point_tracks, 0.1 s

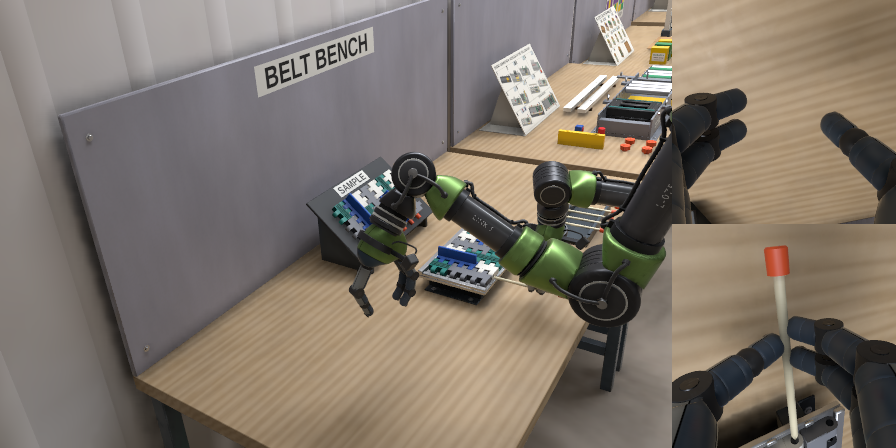R 447 137 1355, -17 98 11, -55 0 -83, 1, tips 0 -8 145, 12 10 146, -12 10 146. L 87 138 1094, 8 89 45, -86 29 -41, 50, tips 0 34 146, 12 -33 147, -12 -33 147. Base. Camera 1641, -8 -89 -45
0: (548.9, 231.8, 1.342)
1: (538.8, 284.6, 1.364)
2: (536.1, 285.3, 1.347)
3: (0.000, -0.008, 0.145)
4: (0.012, 0.010, 0.146)
5: (-0.012, 0.010, 0.146)
10: (380.7, 241.7, 1.039)
11: (367.1, 307.3, 1.079)
12: (399.9, 294.0, 1.108)
13: (0.000, 0.034, 0.146)
14: (0.012, -0.033, 0.147)
15: (-0.012, -0.033, 0.147)
base: (0.000, 0.000, 0.000)

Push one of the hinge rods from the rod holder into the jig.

0: (541.3, 230.2, 1.352)
1: (531.4, 282.6, 1.374)
2: (528.8, 283.3, 1.357)
3: (0.000, 0.006, 0.138)
4: (0.012, -0.002, 0.141)
5: (-0.012, -0.002, 0.141)
10: (380.6, 241.8, 1.039)
11: (367.0, 307.4, 1.079)
12: (399.8, 294.1, 1.108)
